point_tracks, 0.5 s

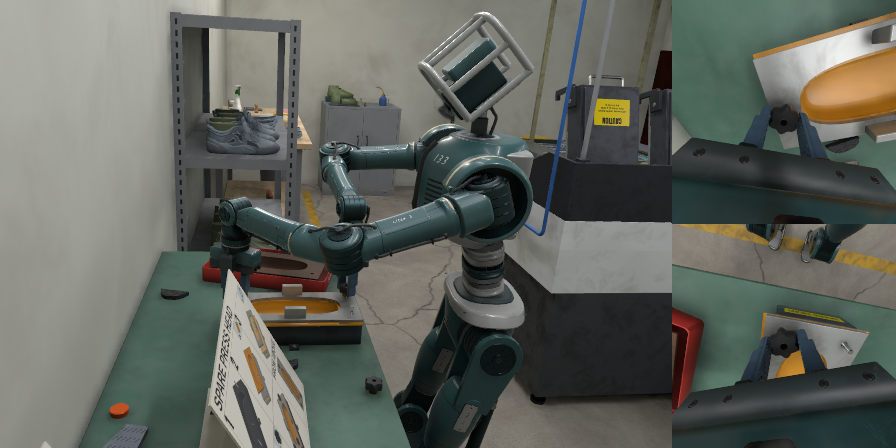R 26 159 1436, -6 95 32, 52 30 -80, 36. L -238 169 1355, -6 95 32, 94 17 -31, 36. Base. Camera 697, 6 -95 -31
0: (348.5, 241.7, 1.398)
1: (339.5, 282.4, 1.459)
2: (351.4, 291.0, 1.414)
10: (234.6, 247.3, 1.317)
11: (244.7, 297.2, 1.346)
12: (223.9, 292.3, 1.364)
base: (0.000, 0.000, 0.000)

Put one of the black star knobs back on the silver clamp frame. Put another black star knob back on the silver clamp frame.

0: (349.2, 243.2, 1.400)
1: (347.7, 286.6, 1.447)
2: (343.6, 289.3, 1.430)
10: (235.2, 248.3, 1.320)
11: (234.6, 297.6, 1.347)
12: (235.0, 293.9, 1.366)
